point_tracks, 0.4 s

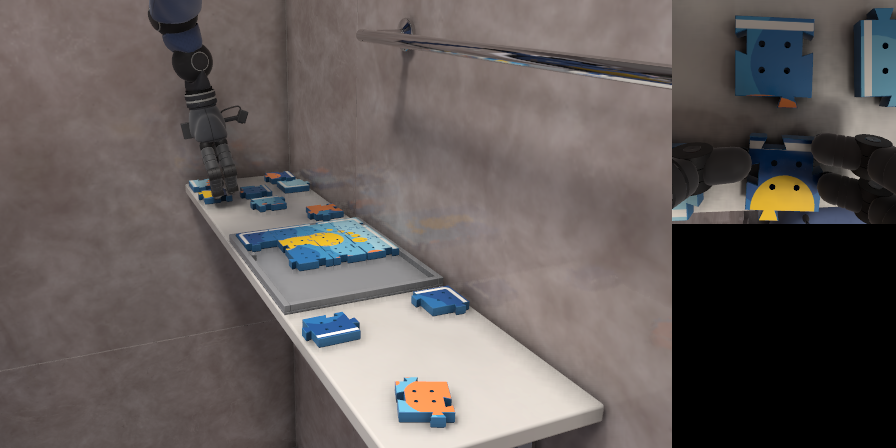R -233 -66 1365, 16 93 33, 32 26 -91, 42, tips 0 -34 159, 15 27 158, -15 35 161. Base. Camera 403, 0 -94 -33
0: (208.1, 133.6, 1.326)
1: (218.8, 187.5, 1.394)
2: (223.7, 194.2, 1.337)
3: (0.000, -0.034, 0.159)
4: (0.015, 0.027, 0.158)
5: (-0.015, 0.035, 0.161)
base: (0.000, 0.000, 0.000)

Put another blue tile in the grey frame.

0: (207.8, 127.7, 1.323)
1: (219.1, 182.9, 1.383)
2: (222.7, 187.7, 1.341)
3: (0.000, -0.025, 0.156)
4: (0.015, 0.025, 0.158)
5: (-0.015, 0.023, 0.157)
